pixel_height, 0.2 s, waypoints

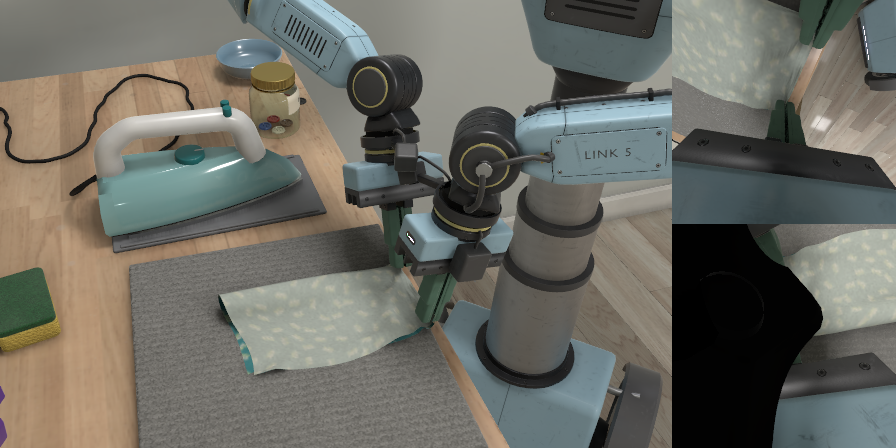R 80 584 657, 11 89 -45, -93 -6 -35, 2. L 107 588 572, -19 98 -8, 90 21 38, 2. Camera 618, 0 63 78, 100 0 0

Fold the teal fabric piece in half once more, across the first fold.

R405245049499502504501 L434296048500500501501
